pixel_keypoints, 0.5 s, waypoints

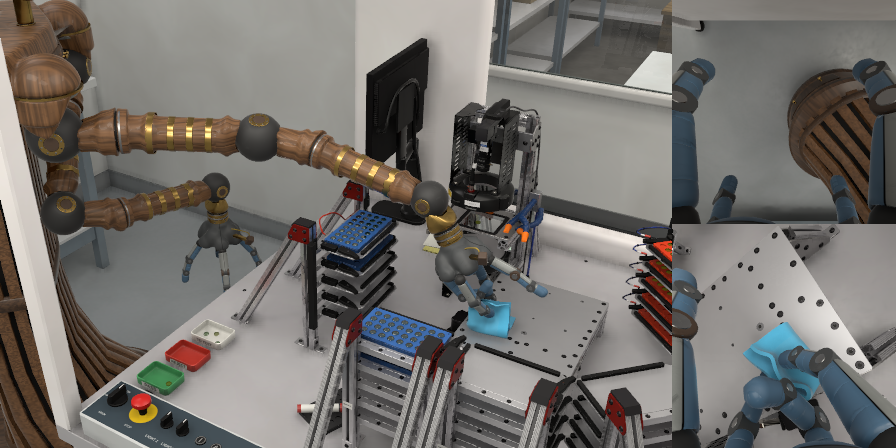R 337 189 1720, 49 86 18, -79 34 51, 81, tips 0 -127 172, 5 0 176, 0 -26 114, -17 -1 180. L -333 143 2312, 0 87 50, 23 48 -84, 195, tips 0 110 179, 110 0 179, 0 -110 179, -110 0 179. Camera 1950, -1 -87 -49

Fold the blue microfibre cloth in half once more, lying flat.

R627557504671617504633636501t500500500i487500491m500500500r513500493 L384518500391601500383543500
